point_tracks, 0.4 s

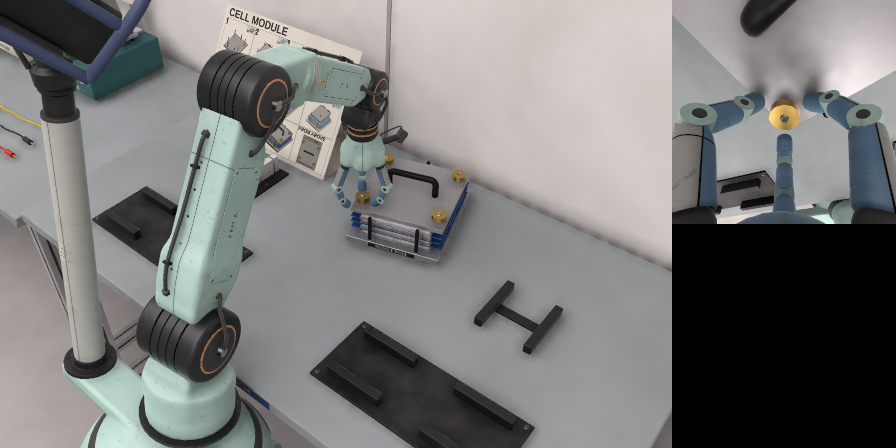R 54 -59 1421, 2 75 66, -2 66 -75, 47, tips 0 -29 146, 25 15 147, -31 19 147. Base. Camera 991, -2 -75 -66
0: (361.6, 145.7, 1.341)
1: (361.2, 183.9, 1.446)
2: (361.5, 204.6, 1.396)
3: (0.000, -0.029, 0.146)
4: (0.025, 0.015, 0.147)
5: (-0.031, 0.019, 0.147)
base: (0.000, 0.000, 0.000)

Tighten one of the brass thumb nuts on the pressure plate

0: (361.7, 145.2, 1.341)
1: (349.7, 187.9, 1.435)
2: (373.6, 199.7, 1.405)
5: (-0.025, 0.015, 0.147)
